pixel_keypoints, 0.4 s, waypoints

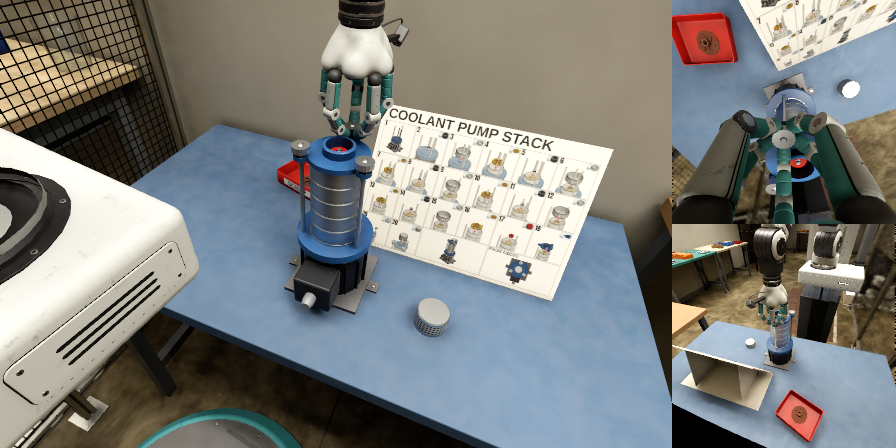R 27 -157 578, -4 74 68, -13 67 -73, 21, tips 0 -19 146, 18 -6 146, 11 15 146, -11 15 146, -18 -6 147. Base. Camera 584, 3 -73 -68

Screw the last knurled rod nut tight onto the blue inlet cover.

R522234498522344499509361499t500499500i501500500m500501500r500501500l500499500 B500500500
